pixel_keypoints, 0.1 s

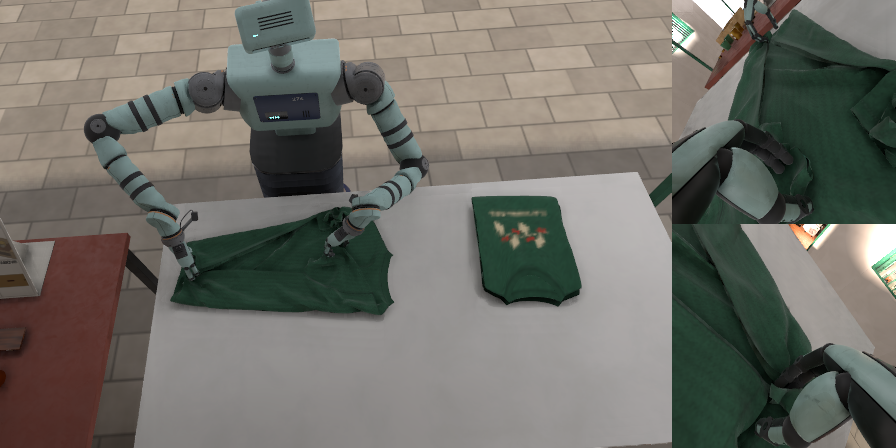R -438 132 1394, 1 45 89, 36 83 -42, 35, tips 13 16 104, 18 63 105, 3 65 104. L 7 74 1405, 8 47 88, 88 -45 16, 35, tips 13 -15 104, 18 -63 106, 3 -63 105. Base. Camera 1284, -4 -50 -87

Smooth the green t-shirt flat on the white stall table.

R346540500356553499360572501t500500500i500500500m500500501 L498508500510527501492541499t500500500i501500500m500500500
